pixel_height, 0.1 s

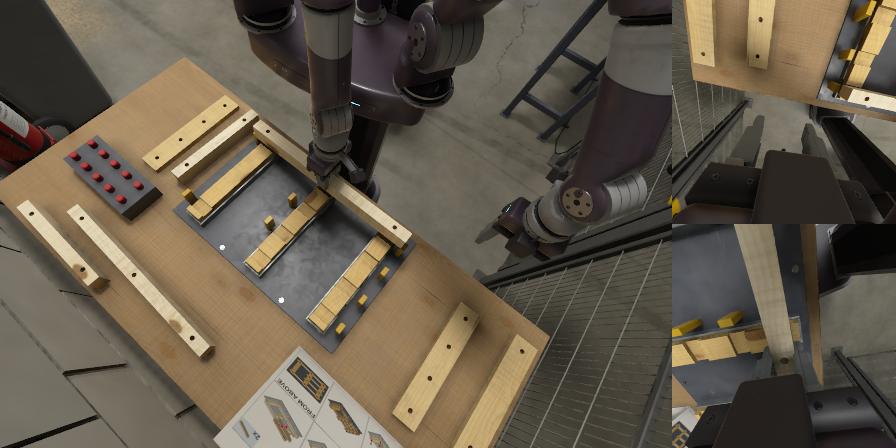R 27 666 370, 2 100 -1, 64 0 77, 28. L 345 538 166, 1 100 0, -79 1 62, 55. Base. Camera 768, 7 93 35, 100 -7 0

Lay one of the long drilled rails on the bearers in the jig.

R326178095500500500490 L497246231 B500500500
